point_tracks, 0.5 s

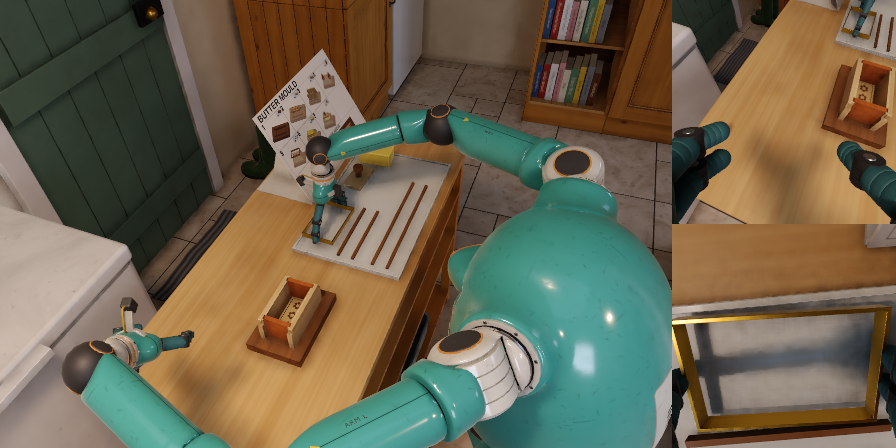R -20 -12 1470, 8 71 70, 44 -66 62, 126, tips 0 -79 143, 12 77 144, -12 77 144. L -318 203 978, 10 1 100, 100 -1 -10, 81, tips 0 49 145, 12 -49 147, -12 -49 147. Base. Camera 1855, -7 -72 -69
0: (323.5, 185.4, 1.386)
1: (315.5, 236.6, 1.425)
2: (339.2, 201.9, 1.515)
3: (0.000, -0.079, 0.143)
4: (0.012, 0.077, 0.144)
5: (-0.012, 0.077, 0.144)
10: (128.9, 348.7, 0.859)
11: (187.3, 334.7, 0.973)
12: (134.1, 333.9, 0.983)
13: (0.000, 0.049, 0.145)
14: (0.012, -0.049, 0.147)
15: (-0.012, -0.049, 0.147)
base: (0.000, 0.000, 0.000)

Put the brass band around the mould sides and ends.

0: (311.6, 190.0, 1.279)
1: (303.4, 245.2, 1.318)
2: (329.0, 207.2, 1.409)
3: (0.000, -0.076, 0.144)
4: (0.012, 0.073, 0.146)
5: (-0.012, 0.075, 0.145)
10: (128.8, 348.6, 0.858)
11: (187.3, 334.5, 0.972)
12: (133.8, 333.7, 0.982)
15: (-0.012, -0.048, 0.147)
